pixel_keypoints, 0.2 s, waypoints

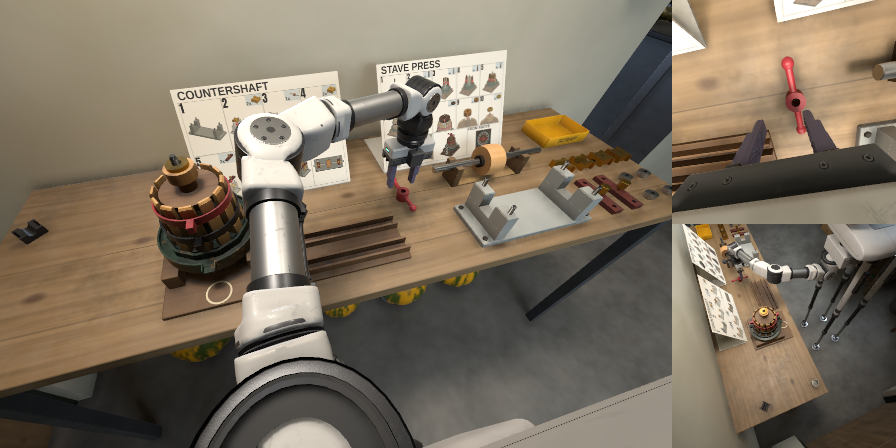R 172 -116 754, -1 65 76, 95 -23 21, 52. Base. Camera 1418, 0 -65 -76

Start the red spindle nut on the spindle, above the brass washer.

R579383529557443526580435526
